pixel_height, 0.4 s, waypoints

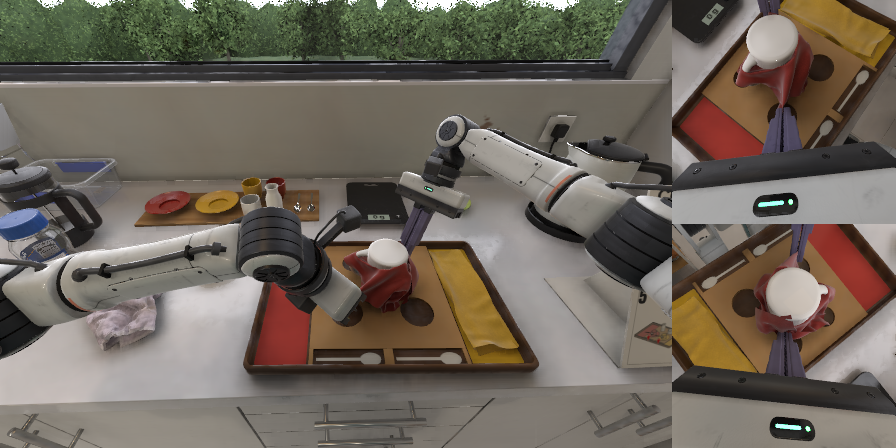R 146 410 402, -31 90 -31, -71 0 71, 2. L 23 411 283, 34 88 33, 70 -1 -71, 2. Base. Head -3 39. Camera 465, 0 63 78, 100 0 0

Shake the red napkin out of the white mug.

R402255051501500499498 L348301053500500500549 B500500500
